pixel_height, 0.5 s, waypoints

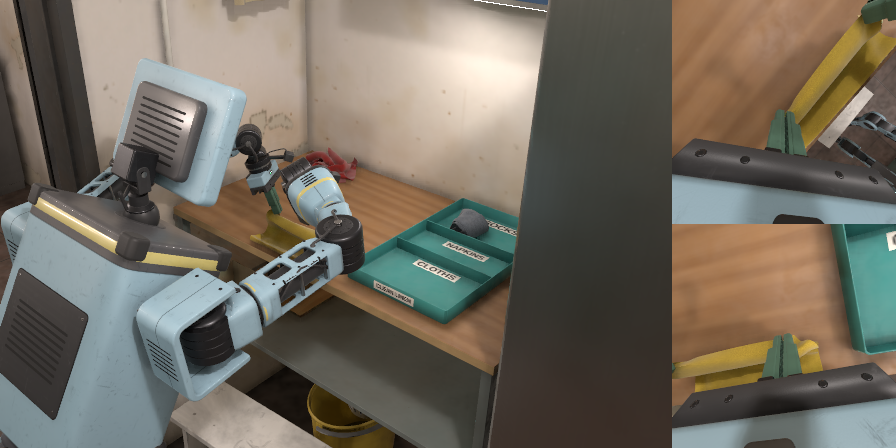R -30 894 1628, 28 90 33, 75 0 -66, 2. L -161 889 1747, 32 95 -6, -26 3 -97, 2. Base. Camera 969, 0 47 88, 100 0 0

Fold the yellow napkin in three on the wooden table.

R323228084508500492499 L274206087502518499499 B500500500
